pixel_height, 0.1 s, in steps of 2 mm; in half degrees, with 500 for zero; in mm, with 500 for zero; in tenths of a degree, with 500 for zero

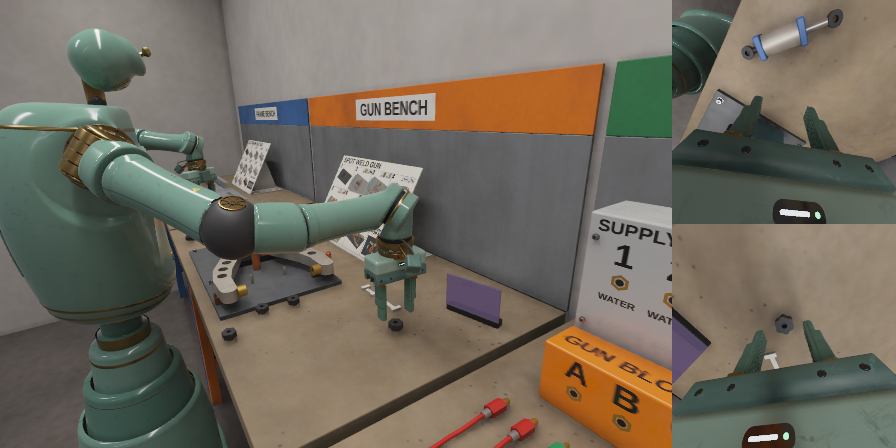R 96 390 647, 0 100 0, -91 0 -42, 52. L -488 304 1296, 11 99 -7, 56 0 83, 59. Base. Camera 1287, -2 30 95, 100 6 0

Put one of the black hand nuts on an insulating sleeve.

R395311445 L205202492 B500500500
